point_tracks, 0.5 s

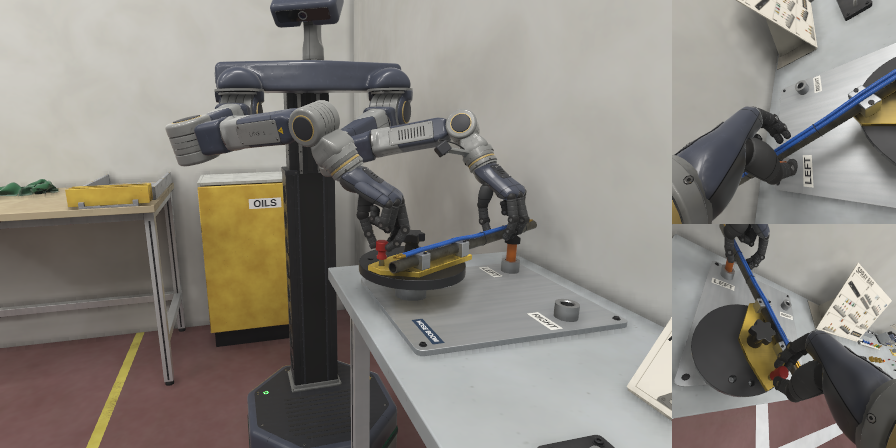R 80 32 784, 2 97 25, 96 5 -26, 12, tips 15 34 124, 25 59 125, 7 62 125, -10 42 56, -22 42 51. L 338 13 921, 1 97 24, -61 -19 77, 34, tips 15 -22 124, 23 -71 125, 6 -71 125, -10 -41 66, -22 -39 59. Base. Camera 345, -1 -97 -24
0: (380.9, 173.5, 0.754)
1: (371.5, 240.4, 0.788)
2: (389.3, 241.5, 0.779)
3: (0.015, 0.034, 0.124)
4: (0.025, 0.059, 0.125)
5: (0.007, 0.062, 0.125)
6: (-0.010, 0.042, 0.056)
7: (-0.022, 0.042, 0.051)
10: (501.7, 172.0, 0.891)
11: (485.9, 227.0, 0.941)
12: (508.9, 232.1, 0.900)
13: (0.015, -0.022, 0.124)
14: (0.023, -0.071, 0.125)
15: (0.006, -0.071, 0.125)
16: (-0.010, -0.041, 0.066)
17: (-0.022, -0.039, 0.059)
base: (0.000, 0.000, 0.000)

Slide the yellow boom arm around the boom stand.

0: (380.5, 165.6, 0.751)
1: (374.2, 233.3, 0.783)
2: (385.7, 234.0, 0.778)
3: (0.019, 0.060, 0.113)
4: (0.021, 0.045, 0.119)
5: (0.006, 0.047, 0.118)
6: (-0.010, 0.043, 0.055)
7: (-0.021, 0.041, 0.052)
10: (501.7, 172.0, 0.891)
11: (485.8, 226.9, 0.942)
12: (508.9, 232.1, 0.900)
16: (-0.010, -0.041, 0.067)
17: (-0.021, -0.039, 0.060)
